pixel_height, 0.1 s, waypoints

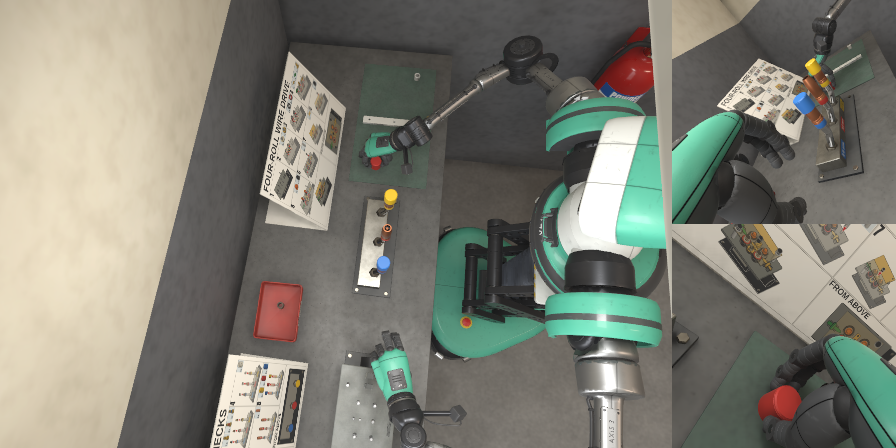R 62 1258 578, 0 100 0, -99 0 14, 24, tips 16 26 124, 24 64 125, 5 66 126, -10 43 56, -22 42 51. L 79 1073 21, -9 91 39, 20 41 -89, 37, tips 15 -21 124, 24 -73 125, 6 -73 125, -10 -41 66, -21 -40 59. Base. Camera 1281, -5 96 29, 100 5 0

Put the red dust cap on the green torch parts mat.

R375162024500500502507t500497500i500503500m500503500r500500500l501499501 L391348208500500500501t500500500m500499500r500500500l500500500 B500500500
